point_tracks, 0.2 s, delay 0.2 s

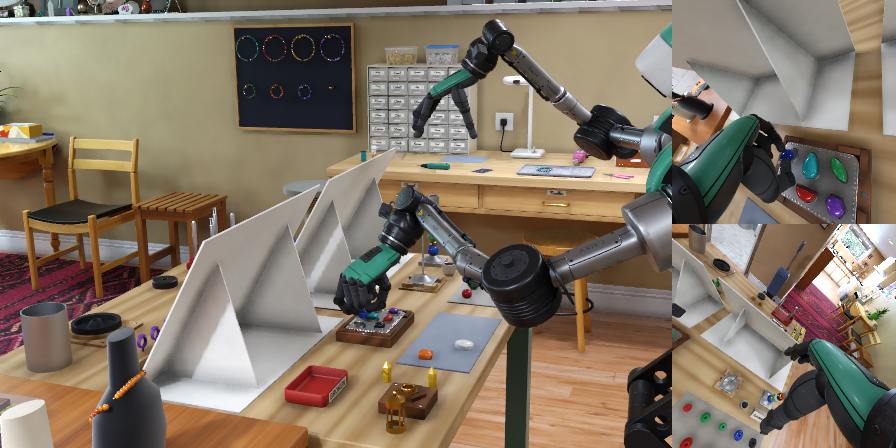R 228 -191 1786, 3 97 24, -94 -6 33, 96, tips 15 -12 123, 21 106 124, 4 106 125, -13 107 122, -28 104 102. L 48 167 1548, 3 97 24, 94 -11 32, 4, tips 17 -32 107, 18 -59 108, 6 -45 64, -10 -42 56, -22 -42 51. Base. Camera 583, -3 -97 -24
0: (444.3, 73.6, 1.756)
1: (471.8, 132.3, 1.766)
2: (417.2, 131.2, 1.805)
3: (0.015, -0.012, 0.123)
4: (0.021, 0.106, 0.124)
5: (0.004, 0.106, 0.125)
6: (-0.013, 0.107, 0.122)
7: (-0.028, 0.104, 0.102)
10: (359.8, 251.6, 1.519)
11: (367.8, 314.2, 1.552)
12: (355.3, 316.2, 1.544)
13: (0.017, -0.032, 0.107)
14: (0.018, -0.059, 0.108)
15: (0.006, -0.045, 0.064)
16: (-0.010, -0.042, 0.056)
17: (-0.022, -0.042, 0.051)
base: (0.000, 0.000, 0.000)

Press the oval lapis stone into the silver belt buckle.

0: (444.4, 73.6, 1.756)
1: (471.9, 132.3, 1.766)
2: (417.3, 131.2, 1.805)
10: (358.1, 255.8, 1.519)
11: (364.8, 318.4, 1.552)
12: (354.7, 320.2, 1.545)
13: (0.018, -0.040, 0.103)
14: (0.020, -0.050, 0.104)
15: (0.006, -0.045, 0.063)
